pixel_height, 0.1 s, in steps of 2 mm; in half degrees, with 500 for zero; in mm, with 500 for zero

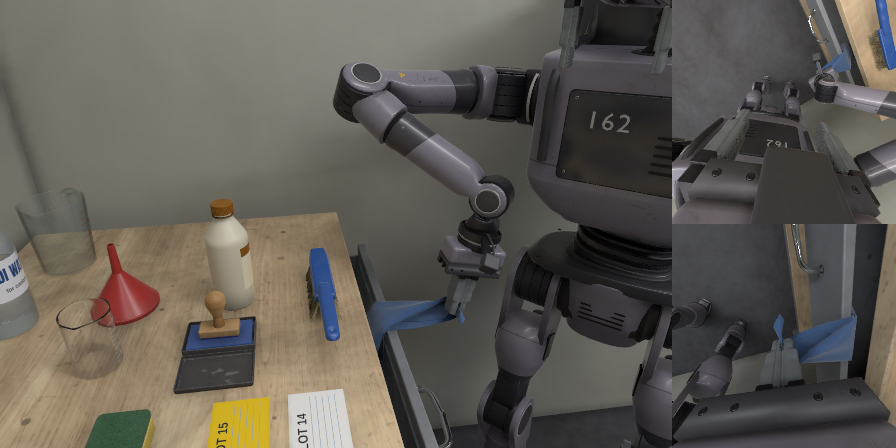R 195 504 700, -21 98 -3, -97 -21 -12, 3. L 346 89 638, 0 100 0, -79 0 62, 94. Camera 1395, -1 44 90, 100 3 0

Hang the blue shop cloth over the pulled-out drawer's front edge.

R456320429499500507502 L610060653
